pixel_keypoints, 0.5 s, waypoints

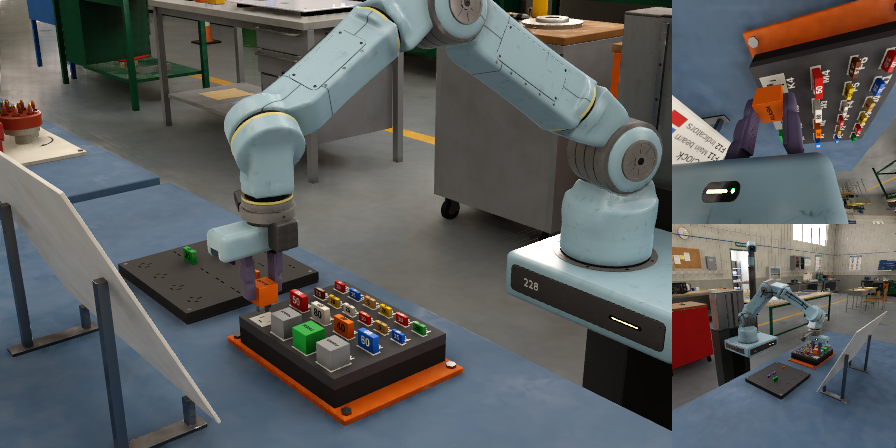R -83 75 1086, 2 94 35, 80 -22 56, 27. Base. Camera 537, -2 -94 -35

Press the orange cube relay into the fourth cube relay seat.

R433462500430599507443592493 B500500500
